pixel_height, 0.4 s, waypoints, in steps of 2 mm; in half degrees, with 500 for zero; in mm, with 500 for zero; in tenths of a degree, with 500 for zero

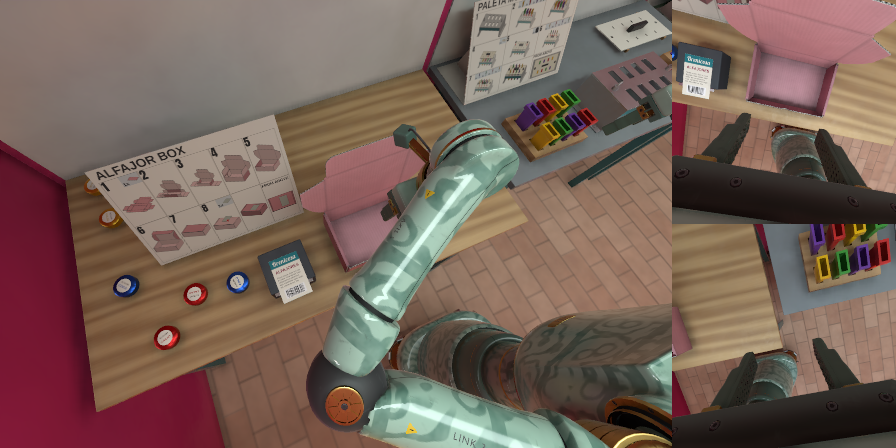R 625 495 428, -8 98 19, 92 0 39, 66. L 145 491 227, -8 98 19, 92 0 39, 76. Base. Camera 1636, 3 93 36, 100 -3 0

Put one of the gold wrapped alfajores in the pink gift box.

R623122571 L406205573 B495522479
